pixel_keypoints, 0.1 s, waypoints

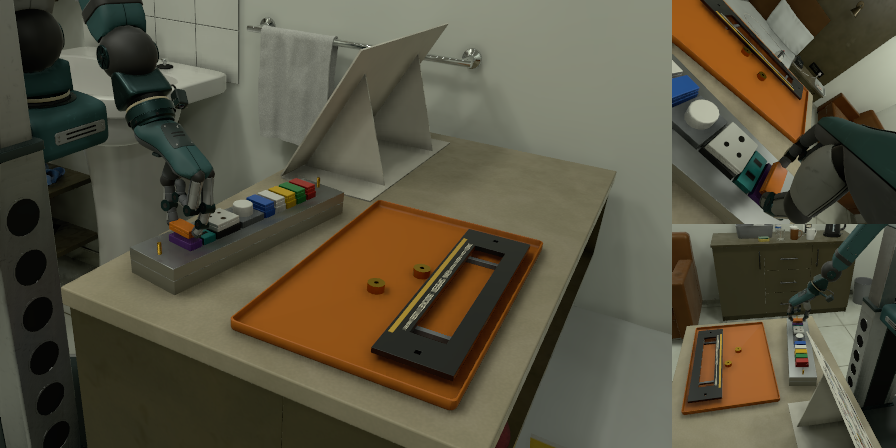R -207 -2 919, -13 93 35, 78 31 -54, 21, tips 15 21 124, 16 71 125, 6 44 63. Base. Camera 475, 6 -90 -43

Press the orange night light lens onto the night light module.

R355372502345494497356503506t502522494i503478494m500500500
